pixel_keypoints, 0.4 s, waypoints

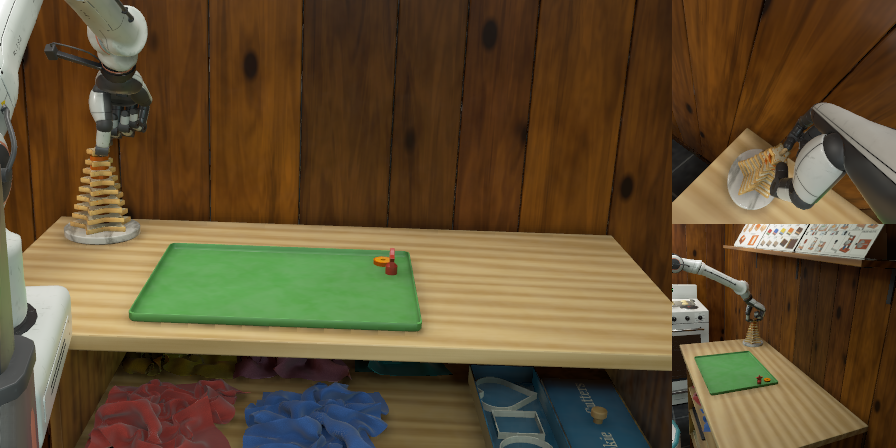R -457 -136 1781, -15 95 27, -11 -29 95, 12, tips 24 43 155, 25 90 157, 9 63 93, -15 60 82, -31 58 75. Base. Camera 573, 3 -96 -29

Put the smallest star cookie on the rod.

R274306500268398498270392502t500496500i499505500m500499503r500499501l501499502 B500500500
